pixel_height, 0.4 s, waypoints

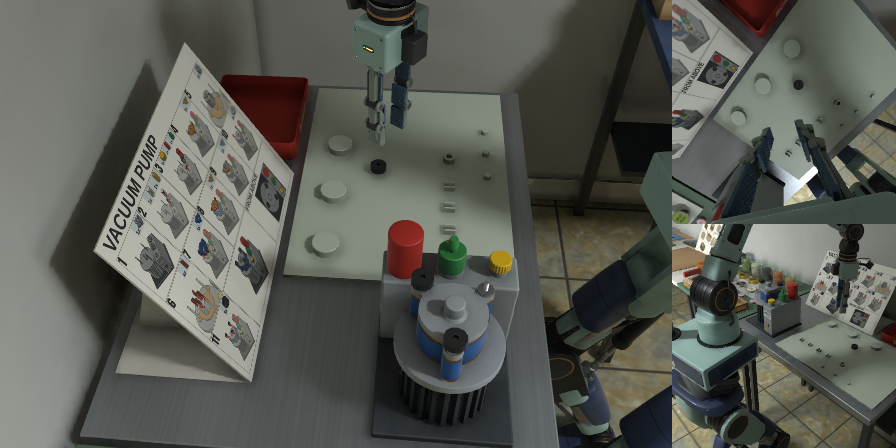R 62 690 859, 1 100 0, 65 0 76, 41. Base. Camera 873, -2 73 69, 100 2 0

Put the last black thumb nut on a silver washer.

R380122128500454501499 B500500500
